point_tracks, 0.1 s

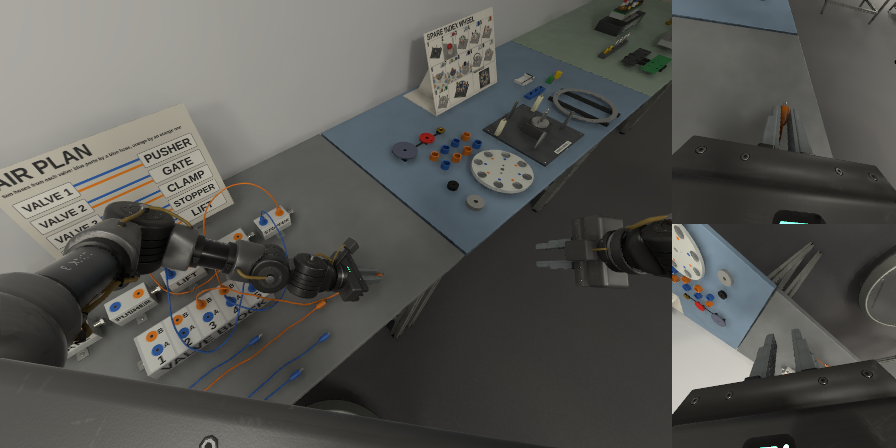R 399 60 582, -22 15 96, -7 98 -17, 22. L 96 130 767, 76 11 64, 38 72 -58, 11. Base. Camera 752, 0 -59 -81
0: (613.9, 250.4, 0.466)
1: (543.8, 243.4, 0.585)
2: (545.0, 265.6, 0.578)
10: (337.4, 274.6, 0.690)
11: (376.3, 280.1, 0.757)
12: (370.6, 269.8, 0.776)
base: (0.000, 0.000, 0.000)

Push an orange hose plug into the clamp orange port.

0: (613.8, 250.5, 0.465)
1: (543.7, 243.5, 0.585)
2: (544.8, 265.7, 0.577)
10: (319.3, 267.8, 0.638)
11: (361.2, 273.3, 0.710)
12: (356.4, 267.9, 0.724)
